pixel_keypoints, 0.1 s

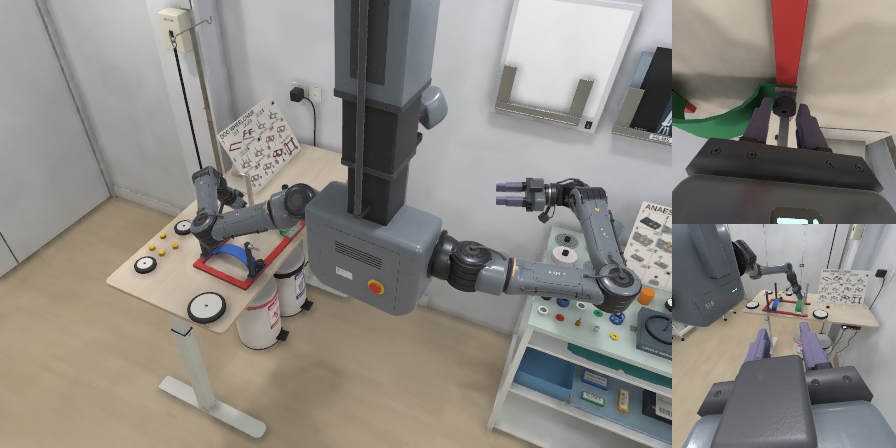R 496 -90 1501, -96 -3 26, 19 -76 62, 44. L -372 -51 2025, 31 39 86, -79 -40 47, 37. Base. Camera 2228, -1 -75 -66

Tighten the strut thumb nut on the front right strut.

R704455500662466500662443500 L400463496402478496415481505 B500500500
